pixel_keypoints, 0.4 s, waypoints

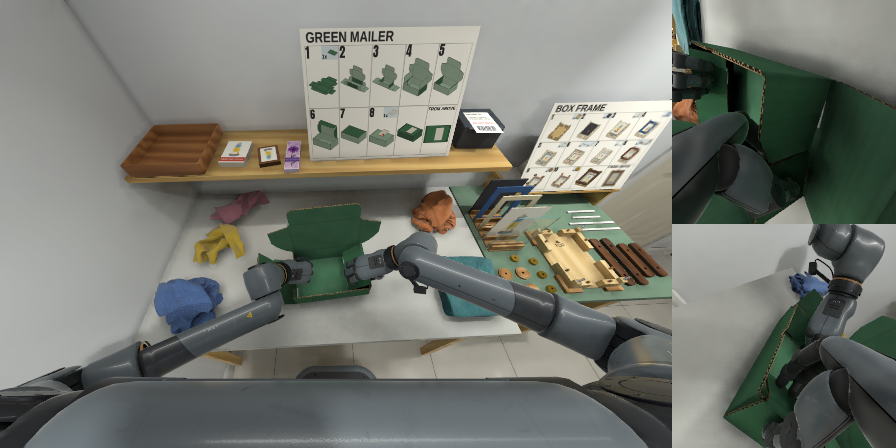R 83 167 690, -9 45 89, -99 4 -12, 39, tips 17 20 123, 26 76 125, 6 76 125, -15 72 121. L -131 144 745, -26 -12 96, -94 -19 -28, 0, tips 18 -38 123, 24 -55 125, 6 -48 122, -12 -44 119. Base. Head 0 53. Camera 715, 0 -60 -80

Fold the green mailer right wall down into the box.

R532559515531574511519576515t500515497i500491499m500496499r500498500 L464584511457564510463566509t504465482i498523489m500505497r501500500
